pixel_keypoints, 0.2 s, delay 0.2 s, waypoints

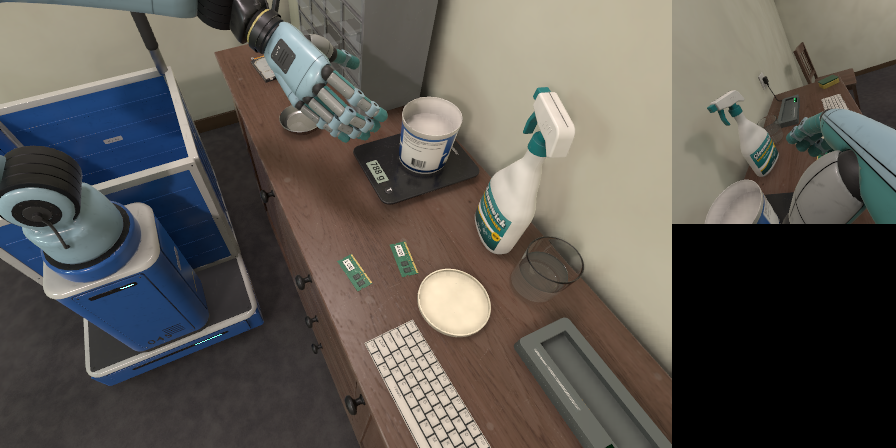R 47 -222 618, 81 17 55, 21 80 -56, 114, tips 17 -20 144, 25 132 144, 5 132 145, -15 132 141, -33 130 118. Camera 1385, -2 -57 -82

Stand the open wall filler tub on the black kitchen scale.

R464251497517262499538335497t500500500i500500500m500500500r500500500l500500500
